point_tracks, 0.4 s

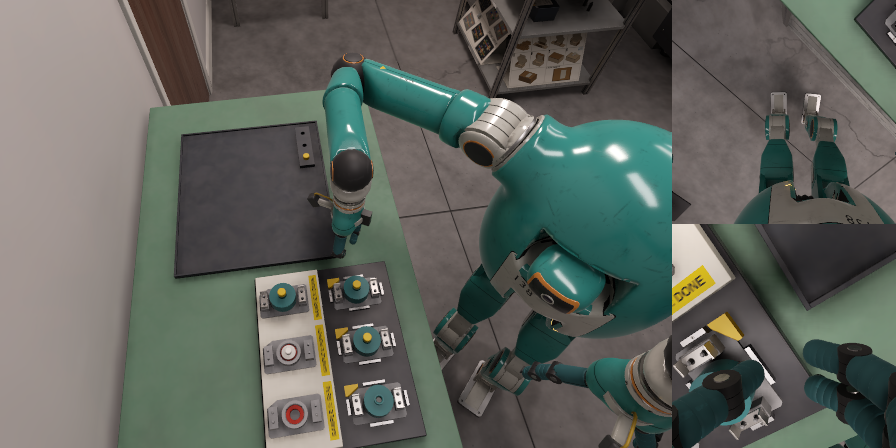R 19 44 933, -3 57 82, 36 -76 55, 22, tips 0 -20 145, 12 19 146, -12 19 146. L 321 242 569, -1 53 85, -76 -55 34, 126, tips 0 75 145, 12 -74 147, -12 -74 147. Base. Camera 916, 1 -53 -85
0: (347.1, 209.9, 0.835)
1: (340.7, 251.5, 0.921)
2: (347.5, 235.9, 0.945)
3: (0.000, -0.020, 0.145)
4: (0.012, 0.019, 0.146)
5: (-0.012, 0.019, 0.146)
10: (636.7, 390.2, 0.467)
11: (530.8, 372.1, 0.594)
12: (638.4, 450.2, 0.544)
13: (0.000, 0.075, 0.145)
14: (0.012, -0.074, 0.147)
15: (-0.012, -0.074, 0.147)
base: (0.000, 0.000, 0.000)

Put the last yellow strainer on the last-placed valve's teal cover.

0: (331.7, 171.7, 0.884)
1: (327.4, 213.8, 0.972)
2: (334.3, 199.6, 0.994)
10: (636.6, 389.6, 0.468)
11: (530.8, 371.8, 0.594)
12: (638.6, 449.8, 0.544)
